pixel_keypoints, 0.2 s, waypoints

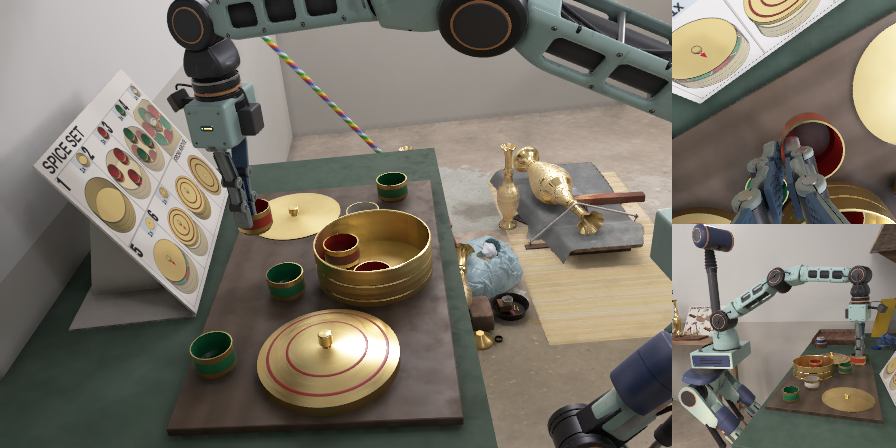R -134 -17 956, 12 86 50, 31 -51 81, 4. Camera 567, -12 -86 -50

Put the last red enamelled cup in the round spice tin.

R485349468494472471498462468
